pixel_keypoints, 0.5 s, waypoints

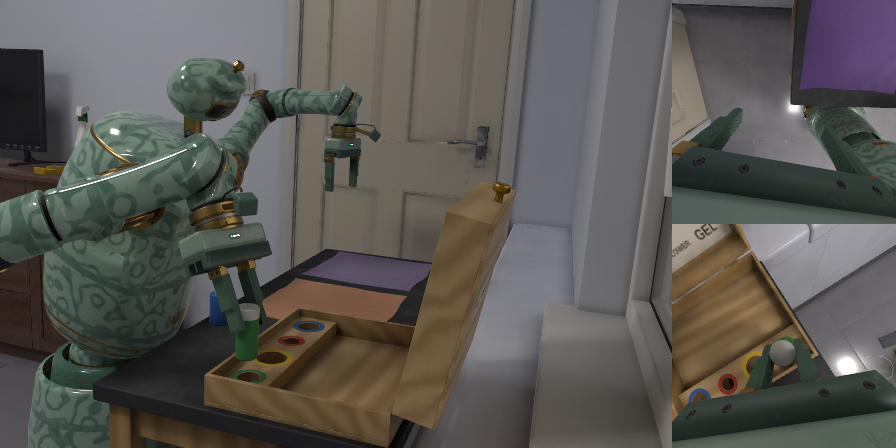R -114 123 819, 31 95 -11, -63 11 -76, 28. L 14 -104 1664, -4 98 20, -51 15 -84, 110. Base. Camera 394, 5 -98 -19

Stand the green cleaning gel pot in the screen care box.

R387528505423652500402663509 L507371500 B500500500
